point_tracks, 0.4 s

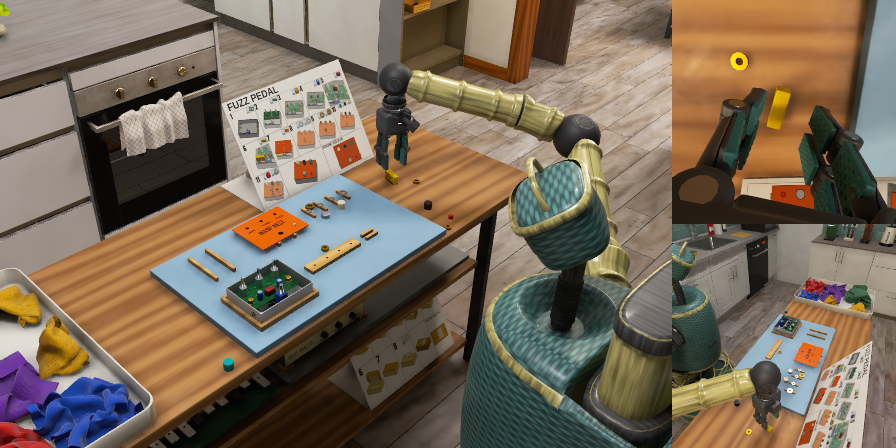R 152 -180 2039, 0 83 56, -89 25 -37, 44. Base. Camera 1080, 0 -83 -57
0: (392.5, 117.5, 1.972)
1: (400.6, 154.7, 2.051)
2: (380.2, 159.8, 2.027)
base: (0.000, 0.000, 0.000)

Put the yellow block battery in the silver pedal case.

0: (393.4, 119.5, 1.980)
1: (401.3, 156.2, 2.060)
2: (381.1, 161.4, 2.036)
